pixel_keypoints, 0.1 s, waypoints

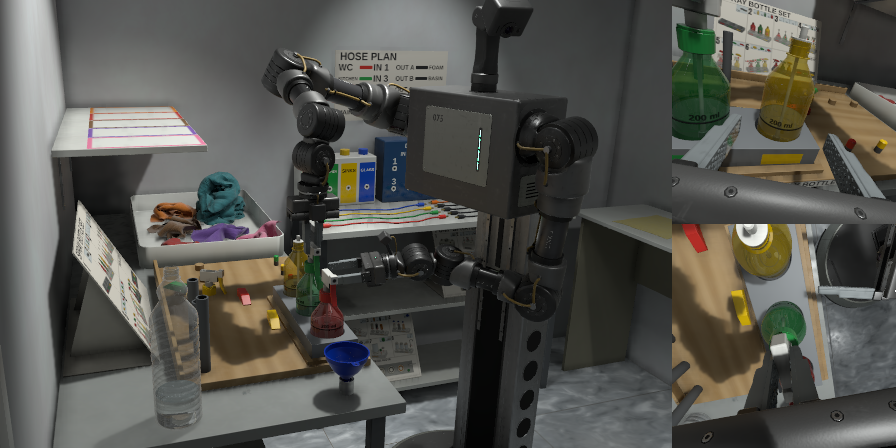R -54 54 1500, -2 96 29, 95 -7 32, 14. L -4 123 1641, -99 13 -3, -7 -29 96, 88. Base. Camera 695, 2 -96 -29

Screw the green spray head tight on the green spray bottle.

R476459500461537496490533504 L545562500 B499500500
